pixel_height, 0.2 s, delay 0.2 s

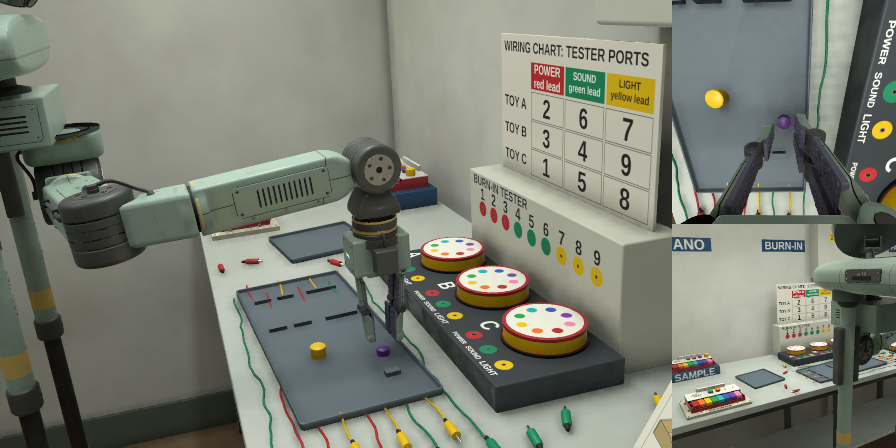R 27 472 933, 0 100 0, 96 0 28, 25. Base. Camera 522, -3 31 95, 100 9 0

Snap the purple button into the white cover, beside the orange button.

R382337031500500500504
